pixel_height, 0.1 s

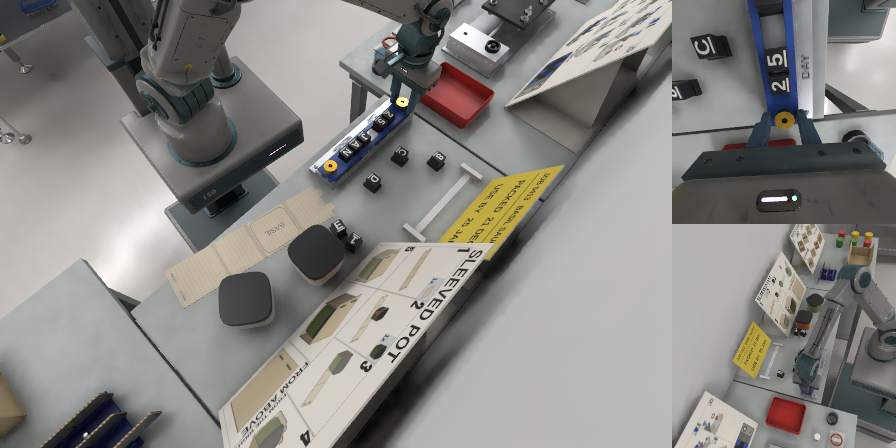R 157 623 585, 0 100 0, -71 0 71, 37. Camera 670, 1 91 41, 100 -1 0

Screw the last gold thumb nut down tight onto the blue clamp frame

R402101047500500500478
